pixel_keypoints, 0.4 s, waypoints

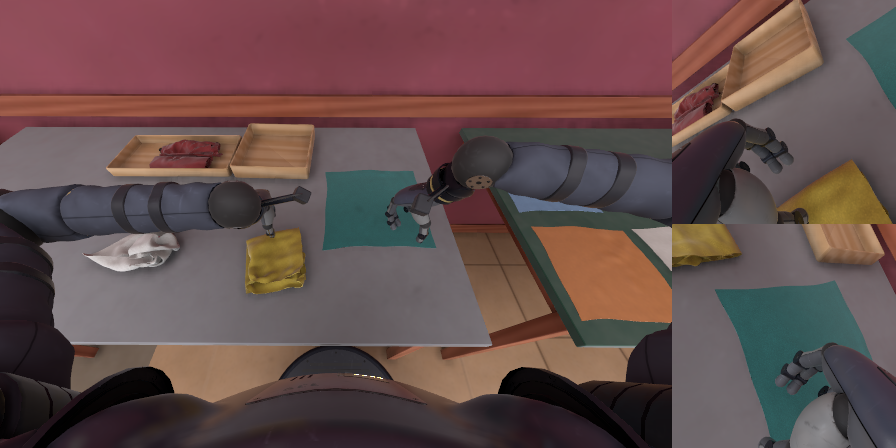R 163 14 512, 16 73 67, -59 -47 65, 52, tips 15 13 124, 24 80 126, 6 80 125, -10 40 66, -22 39 59. L -163 -2 558, 0 58 82, 26 79 -56, 44, tips 15 -18 125, 24 -76 125, 7 -76 125, -10 -40 66, -21 -39 60. Base. Head 0 54. Camera 521, 0 -58 -81

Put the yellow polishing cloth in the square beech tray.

R574441498582518505559497495t500500500i500500500r500500500l501500499 L422455523436516525435489516t500494499i500502500m500502500r500500499l500500500 B501500500
